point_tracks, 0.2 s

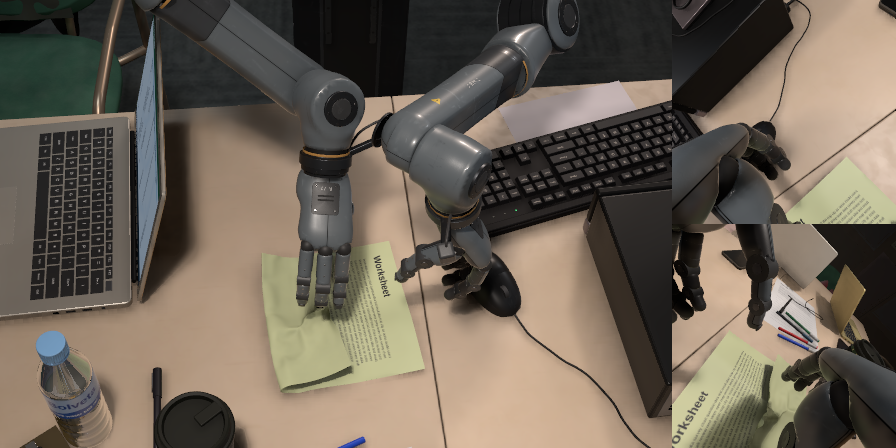R -8 49 1350, -8 57 82, -1 82 -57, 96, tips 16 -12 122, 29 105 124, 6 106 125, -18 106 121. L 119 71 1309, -52 50 69, -85 -22 -49, 58, tips 17 -10 124, 27 -84 125, 6 -84 124, -16 -85 121. Camera 1202, 0 -59 -81
0: (336.7, 207.1, 1.252)
1: (329.4, 224.2, 1.383)
2: (328.5, 298.1, 1.317)
3: (0.016, -0.012, 0.122)
4: (0.029, 0.105, 0.124)
5: (0.006, 0.106, 0.125)
6: (-0.018, 0.106, 0.121)
10: (486.8, 231.9, 1.227)
11: (403.2, 272.7, 1.290)
12: (452.1, 284.5, 1.328)
13: (0.017, -0.010, 0.124)
14: (0.027, -0.084, 0.125)
15: (0.006, -0.084, 0.124)
16: (-0.016, -0.085, 0.121)

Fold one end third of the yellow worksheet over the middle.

0: (344.1, 212.9, 1.247)
1: (334.4, 233.0, 1.377)
2: (333.1, 305.9, 1.307)
5: (0.006, 0.107, 0.125)
10: (486.7, 232.0, 1.227)
11: (403.0, 272.7, 1.290)
12: (452.0, 284.5, 1.328)
14: (0.027, -0.084, 0.124)
15: (0.006, -0.085, 0.124)
16: (-0.016, -0.084, 0.121)
